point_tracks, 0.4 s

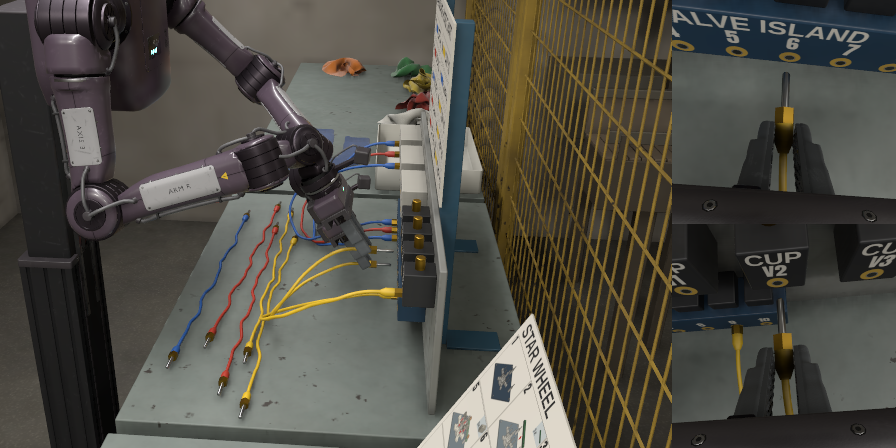R 48 37 1304, 53 79 32, -7 41 -91, 14. L 58 74 1535, 53 80 29, -7 38 -92, 14. Base. Camera 771, 2 -91 -42
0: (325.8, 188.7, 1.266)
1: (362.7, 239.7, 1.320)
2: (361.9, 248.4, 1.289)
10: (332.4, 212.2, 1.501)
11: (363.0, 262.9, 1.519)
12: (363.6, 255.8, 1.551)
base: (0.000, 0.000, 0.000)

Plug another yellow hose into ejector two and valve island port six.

0: (337.5, 187.9, 1.265)
1: (373.8, 240.8, 1.312)
2: (373.5, 245.9, 1.294)
10: (343.7, 211.7, 1.501)
11: (374.4, 261.0, 1.525)
12: (374.9, 256.9, 1.543)
